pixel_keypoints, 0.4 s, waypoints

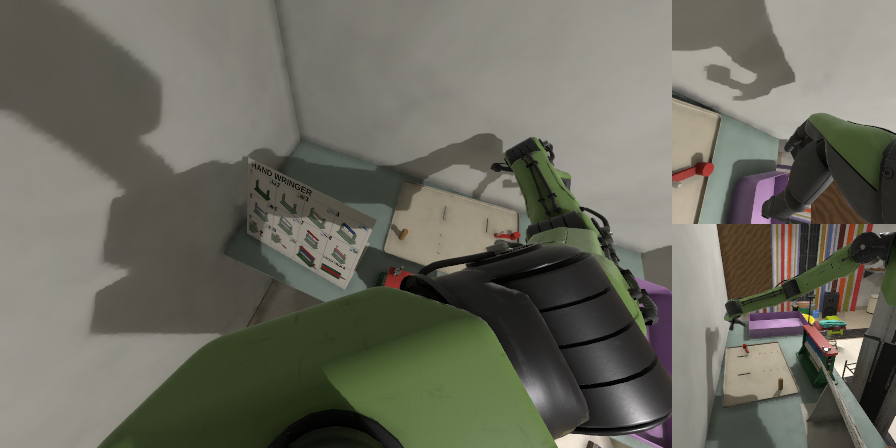R 641 -58 679, 35 87 35, 88 -43 20, 50, tips 15 3 125, 15 91 126, 6 44 74, -10 40 66. Base. Camera 777, 0 -44 -90

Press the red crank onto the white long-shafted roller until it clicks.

R683443629677499621693484620t500500500i500499500m500500499r500500500 B500500500
